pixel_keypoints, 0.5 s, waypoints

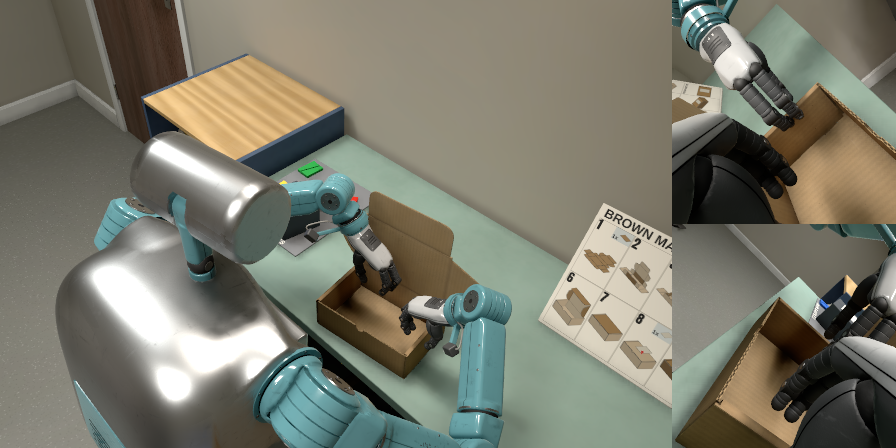R 170 230 1315, -6 69 72, -69 -55 47, 35, tips 15 22 124, 21 72 125, 4 72 125. L 81 128 1385, 4 71 70, -80 -40 45, 36, tips 15 -21 125, 21 -73 125, 4 -73 125. Base. Camera 1146, 0 -74 -67

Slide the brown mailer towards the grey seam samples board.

R601599489606665489585647487t500500500i500500500m500499500 L488506535481553533502573531t500500500i500500501m500500500 B500500500
